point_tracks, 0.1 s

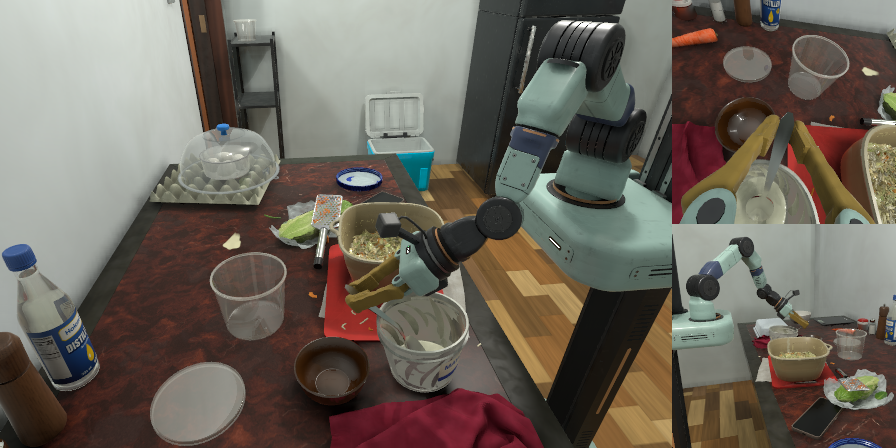R 34 104 605, -75 50 44, 17 -49 86, 14. Camera 1281, -1 -86 -51
0: (427.6, 256.0, 0.552)
1: (356.7, 301.9, 0.591)
2: (359.6, 287.2, 0.619)

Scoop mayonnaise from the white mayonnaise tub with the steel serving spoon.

0: (406.8, 251.5, 0.557)
1: (346.7, 301.9, 0.605)
2: (348.7, 293.4, 0.622)
